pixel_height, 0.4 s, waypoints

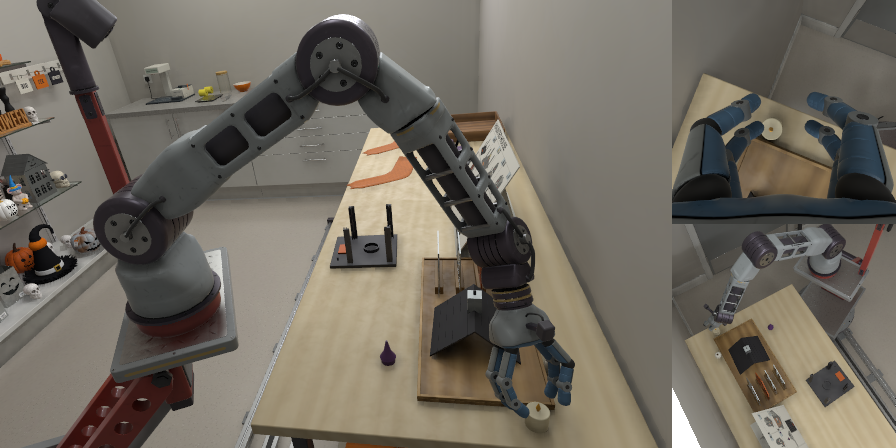R 243 606 494, 11 86 -49, -98 0 -21, 51, tips 18 -33 147, 18 33 147, -18 33 147, -18 -33 147. Base. Camera 702, -6 46 89, 99 12 0

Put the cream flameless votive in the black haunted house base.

R540411047500527500499t500500500i500499500m500499500r500501500 B500500500
